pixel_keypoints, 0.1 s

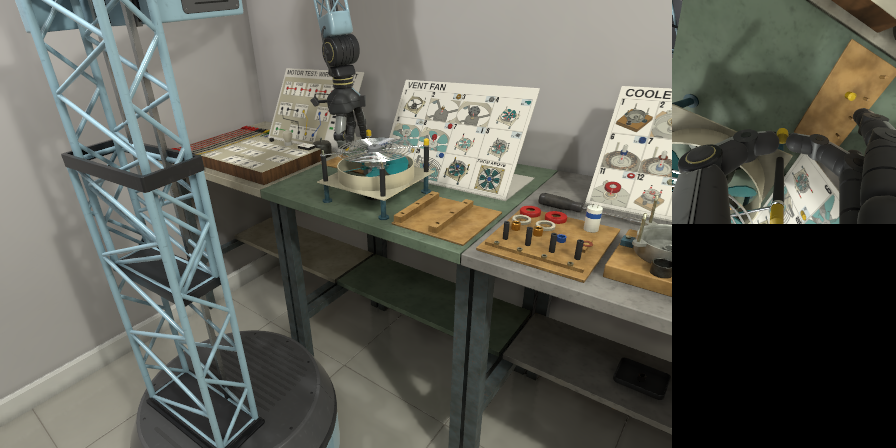R 34 -242 1408, 8 89 45, 30 -45 84, 7, tips 0 -18 158, 30 95 176, 0 13 160, -30 99 175. Camera 1322, -8 -89 -45

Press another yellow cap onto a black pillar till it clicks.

R498314459501376463502373458t500503498i500500500m500495497r500500500
